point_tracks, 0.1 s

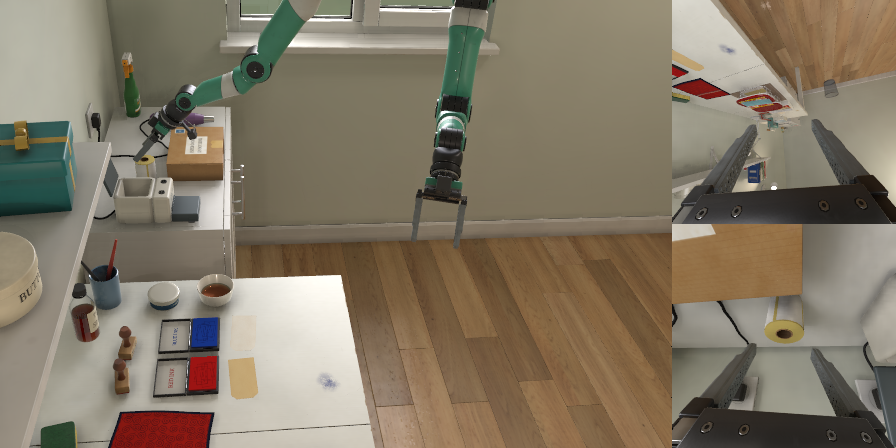R -590 -224 2099, -67 57 47, -8 57 -81, 80. L 216 33 1498, -19 91 -36, 98 16 -12, 80. Base. Camera 1169, 6 -81 -58
0: (163.0, 124.3, 2.043)
1: (146.1, 141.7, 2.140)
2: (136.0, 157.7, 2.058)
10: (441.8, 188.6, 1.541)
11: (457.4, 241.7, 1.492)
12: (411.4, 234.4, 1.504)
base: (0.000, 0.000, 0.000)

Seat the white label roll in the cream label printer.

0: (163.0, 124.7, 2.043)
1: (146.2, 142.1, 2.141)
2: (136.0, 158.2, 2.059)
10: (441.7, 189.2, 1.542)
11: (457.3, 242.3, 1.493)
12: (411.3, 235.0, 1.505)
